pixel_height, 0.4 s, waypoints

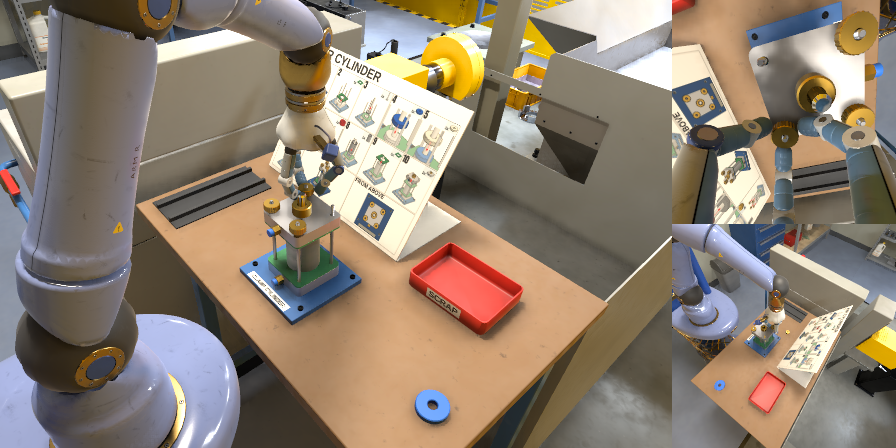R -37 484 686, 0 100 0, -100 0 8, 27, tips 0 -21 145, 19 12 146, -18 10 145. Base. Camera 646, 2 64 77, 100 -3 0

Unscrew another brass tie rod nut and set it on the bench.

R305185164500541500508t500496501i502501501m496502501 B500500500
